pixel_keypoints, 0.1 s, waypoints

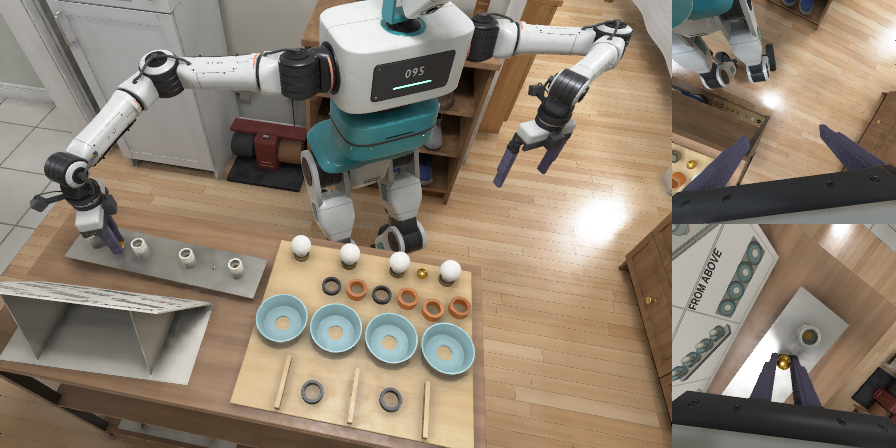R -543 49 1054, -3 61 80, -28 -77 58, 23. L 474 -127 1088, -3 61 79, 93 -28 25, 128. Base. Camera 935, 3 -61 -79

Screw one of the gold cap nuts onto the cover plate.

R262484501281534508283524495 L702371500 B500500500
